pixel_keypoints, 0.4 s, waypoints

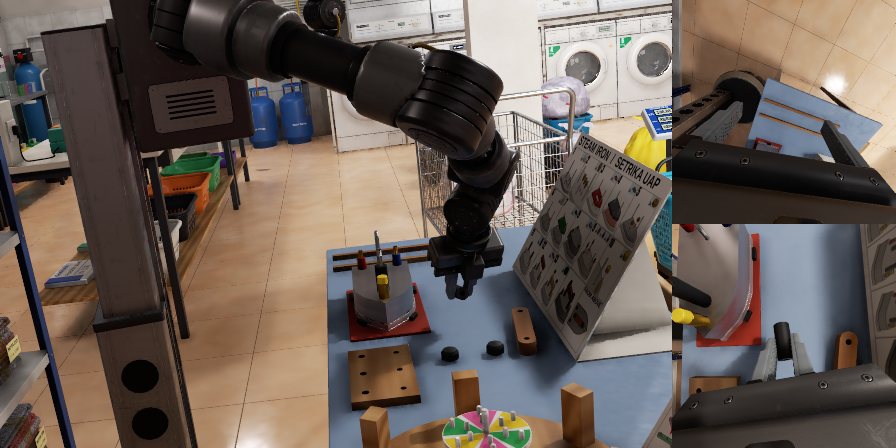R 208 110 1338, 1 68 73, 98 -16 14, 20. L -1 -266 1804, 12 95 28, 98 -16 13, 110. Base. Camera 582, -12 -95 -28

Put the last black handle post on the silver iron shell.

R601483530599570518619569508 L492244500526318500470330500 B500500500
